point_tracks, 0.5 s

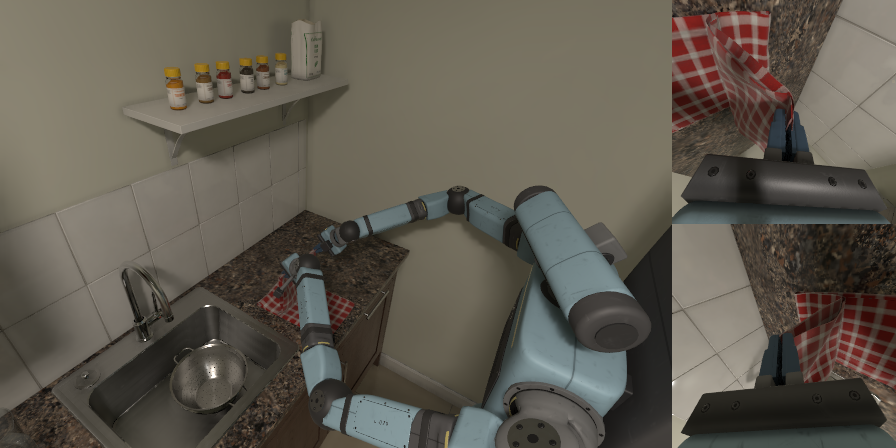R -63 89 1348, -65 36 67, 57 82 10, 3. L -164 164 1223, -46 21 86, -57 -82 -10, 3. Camera 1921, 6 -84 -54
0: (339.1, 235.8, 1.268)
1: (316.5, 244.1, 1.347)
2: (319.9, 249.0, 1.349)
10: (300.3, 267.1, 1.119)
11: (285.3, 268.1, 1.222)
12: (289.3, 273.5, 1.224)

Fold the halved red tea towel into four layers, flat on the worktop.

0: (325.3, 216.7, 1.260)
1: (303.9, 226.7, 1.340)
2: (307.0, 231.1, 1.342)
10: (284.8, 246.8, 1.111)
11: (270.9, 249.3, 1.214)
12: (274.3, 254.1, 1.216)
